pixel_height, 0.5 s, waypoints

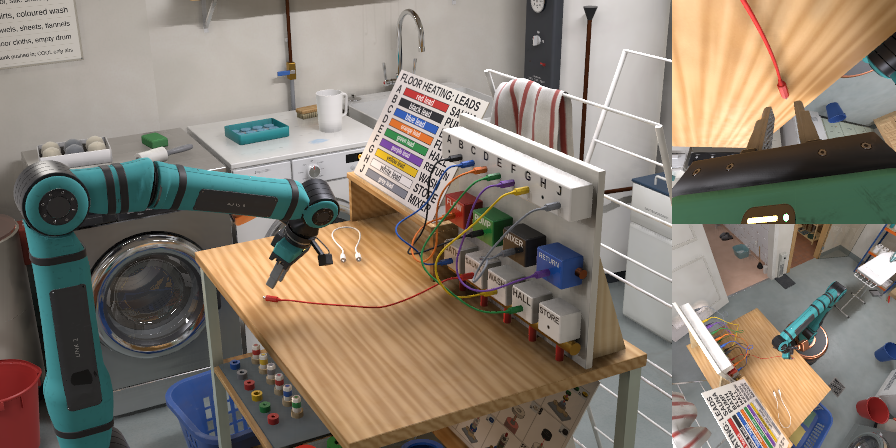R -171 874 1887, -45 87 21, -41 0 -91, 29. Camera 932, -2 37 93, 100 4 0

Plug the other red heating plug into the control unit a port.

R273295014500499500500
